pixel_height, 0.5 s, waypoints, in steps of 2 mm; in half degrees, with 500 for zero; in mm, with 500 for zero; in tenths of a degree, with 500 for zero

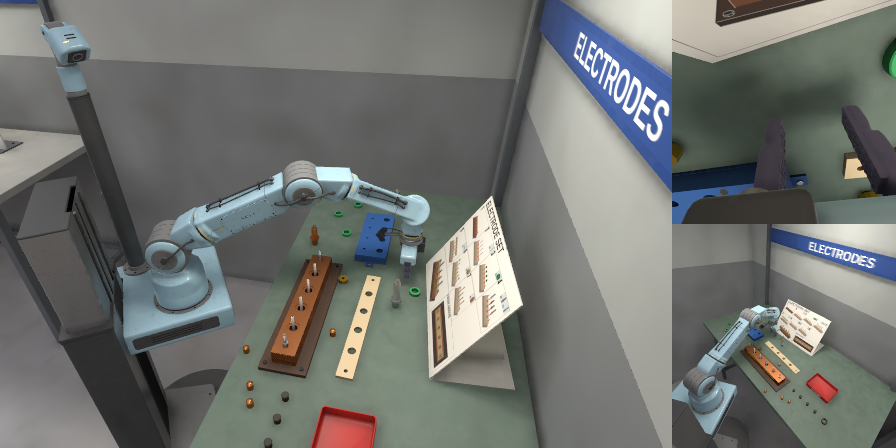R 209 843 1018, 0 100 0, -22 0 -98, 44. Base. Camera 1734, -1 56 83, 100 1 0

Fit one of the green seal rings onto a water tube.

R414274450 B500500500
